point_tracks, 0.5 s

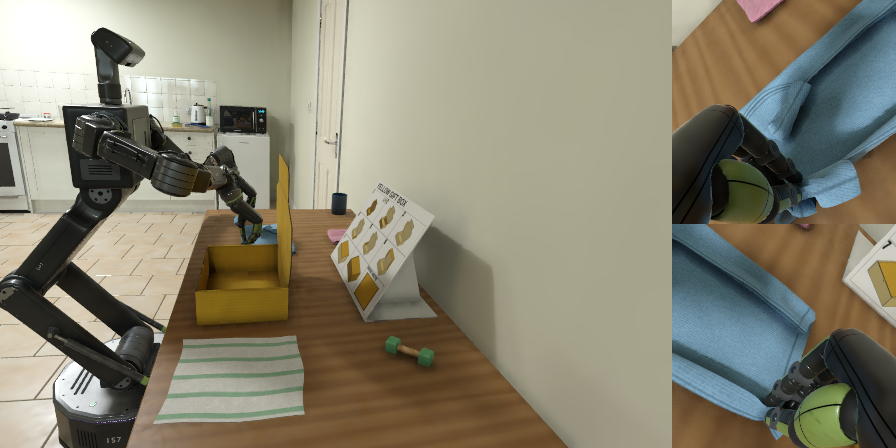R -294 53 1348, -19 95 26, 97 14 22, 0, tips 15 40 125, 22 53 126, 4 51 126, -12 47 122, -28 49 109. L -355 -44 1555, -20 94 26, -96 -14 -23, 0, tips 14 -40 125, 21 -52 126, 4 -51 125, -13 -47 121, -27 -49 110. Base. Camera 511, 5 -95 -29
0: (251.3, 204.1, 1.317)
1: (243.1, 238.5, 1.345)
2: (249.3, 239.3, 1.350)
3: (0.015, 0.040, 0.125)
4: (0.022, 0.053, 0.126)
5: (0.004, 0.051, 0.126)
6: (-0.012, 0.047, 0.122)
7: (-0.028, 0.049, 0.109)
10: (246.3, 180.9, 1.523)
11: (239.3, 211.0, 1.553)
12: (244.7, 211.8, 1.557)
13: (0.014, -0.040, 0.125)
14: (0.021, -0.052, 0.126)
15: (0.004, -0.051, 0.125)
16: (-0.013, -0.047, 0.121)
17: (-0.027, -0.049, 0.110)
base: (0.000, 0.000, 0.000)

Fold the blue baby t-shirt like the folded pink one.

0: (266.0, 208.2, 1.328)
1: (247.3, 238.5, 1.348)
2: (252.9, 240.8, 1.354)
3: (0.016, 0.054, 0.120)
4: (0.021, 0.045, 0.123)
5: (0.004, 0.046, 0.124)
7: (-0.027, 0.049, 0.109)
10: (278.0, 187.3, 1.551)
11: (261.8, 213.5, 1.571)
12: (266.6, 215.7, 1.576)
13: (0.016, -0.055, 0.120)
14: (0.020, -0.042, 0.123)
15: (0.004, -0.048, 0.124)
